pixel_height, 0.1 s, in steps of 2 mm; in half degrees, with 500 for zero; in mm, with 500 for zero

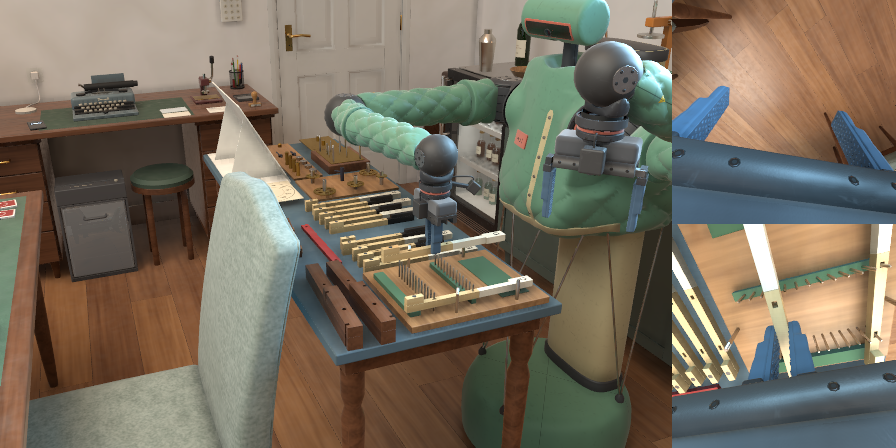R 201 633 1349, 1 100 1, 35 1 -94, 12. L 368 392 934, 0 100 0, 87 0 -49, 110. Camera 1557, -1 39 92, 100 2 0

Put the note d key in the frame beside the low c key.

R443255461499500500488 L587214582
